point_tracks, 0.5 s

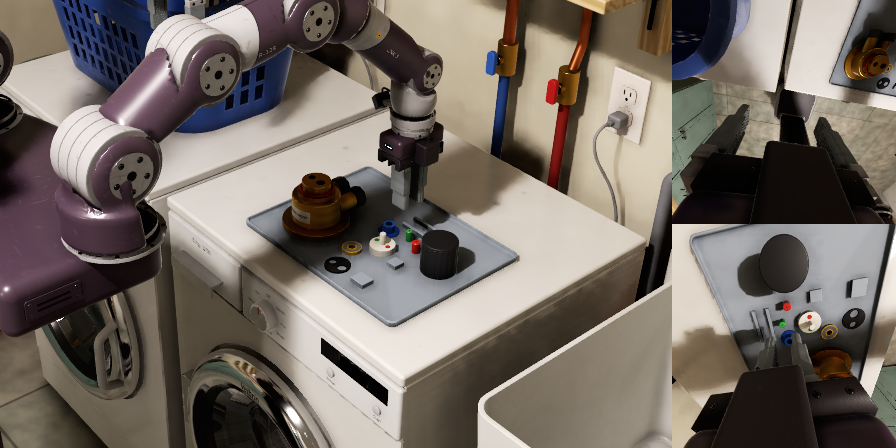R 114 -44 1773, -1 83 55, -75 35 -55, 23. L -254 -310 1793, -2 83 55, 65 43 -62, 94. Base. Camera 1031, 2 -83 -55
0: (411.0, 128.7, 1.706)
1: (416.7, 190.7, 1.784)
2: (397.3, 200.0, 1.761)
10: (171.7, -43.0, 1.727)
11: (196.5, 41.0, 1.758)
12: (156.5, 18.0, 1.829)
base: (0.000, 0.000, 0.000)

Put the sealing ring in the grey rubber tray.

0: (348.7, 103.7, 1.715)
1: (367.9, 162.1, 1.806)
2: (324.4, 180.3, 1.756)
10: (171.2, -43.1, 1.727)
11: (196.2, 40.9, 1.758)
12: (156.1, 17.9, 1.829)
